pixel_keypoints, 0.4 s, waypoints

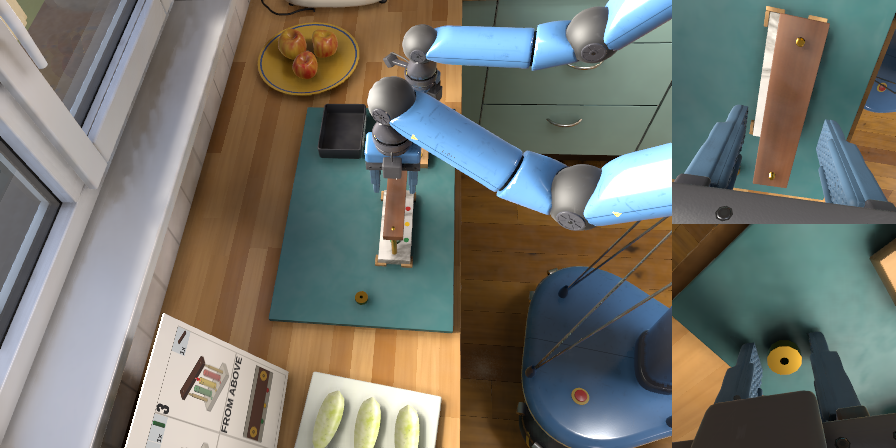R 197 -247 1352, 11 52 85, -56 74 -38, 40. L 111 -76 1092, 11 52 85, 99 4 -15, 56. Camera 1066, -11 -52 -85

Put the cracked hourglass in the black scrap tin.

R583286500 L558384533
